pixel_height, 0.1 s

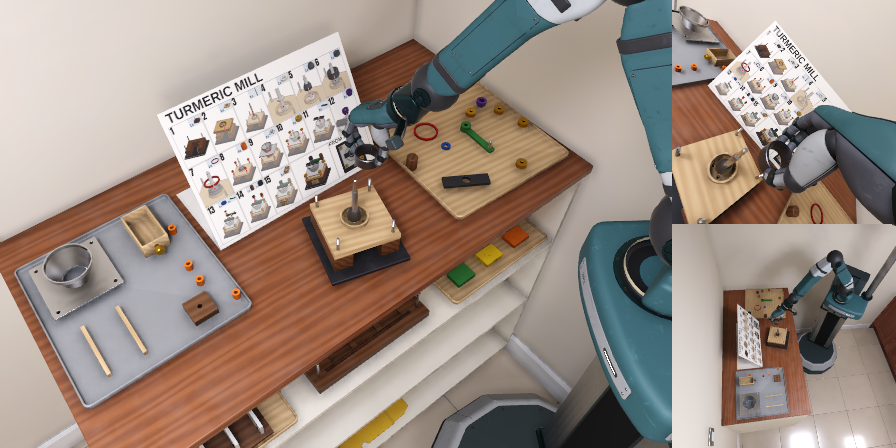R 51 809 805, 0 100 1, -74 0 67, 38, tips 16 22 124, 22 77 125, 4 73 126. Base. Camera 1029, -1 78 62, 100 1 0

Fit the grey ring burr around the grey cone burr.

R356169206499493500485t500514497i500494499m501492498 B500500500
